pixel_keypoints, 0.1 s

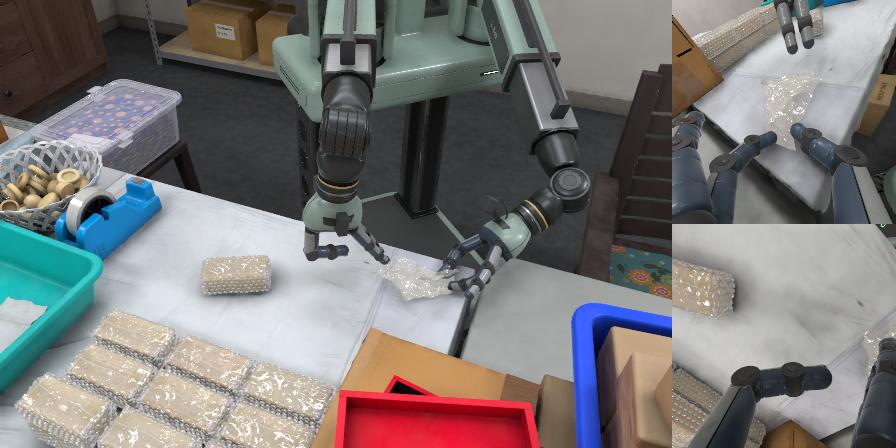R -18 70 888, -12 79 60, 93 -12 35, 55, tips 0 28 107, 12 100 132, -12 100 132. L 193 85 936, -81 58 5, -20 -35 91, 51, tips 0 16 145, 12 -90 139, -12 -15 146. Camera 692, -1 -76 -65

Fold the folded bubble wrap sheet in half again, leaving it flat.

R497474500467569501508560499t500500500i500499500m500502498 L662518496597566494611592499t500500500i500500500m500500500
